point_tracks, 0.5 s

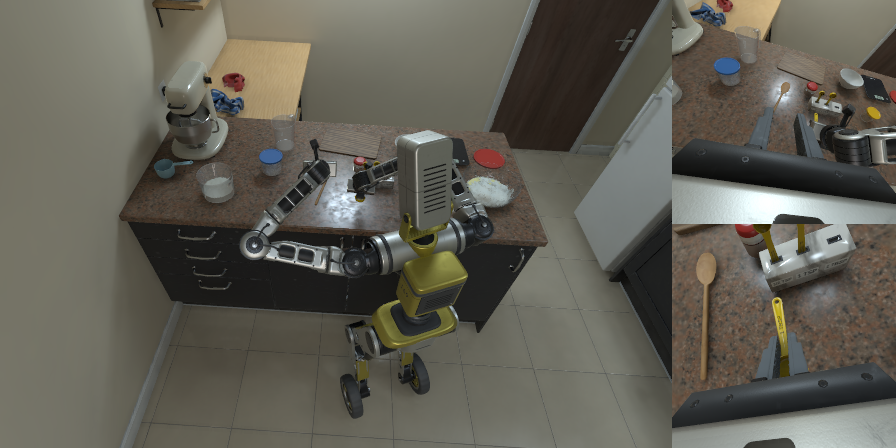R 106 -137 1641, 5 12 99, 99 13 -6, 12. L -52 -213 1373, 1 -28 96, 100 5 0, 30. Base. Camera 1213, 3 -67 -74
0: (360.4, 184.8, 1.522)
1: (356.2, 190.5, 1.642)
2: (363.6, 191.4, 1.640)
10: (318.6, 168.2, 1.258)
11: (327.4, 163.9, 1.373)
12: (313.5, 163.3, 1.373)
base: (0.000, 0.000, 0.000)

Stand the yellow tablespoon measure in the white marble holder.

0: (365.7, 179.2, 1.525)
1: (362.8, 183.4, 1.645)
2: (366.5, 186.2, 1.643)
10: (318.7, 168.2, 1.258)
11: (327.5, 163.9, 1.373)
12: (313.5, 163.3, 1.373)
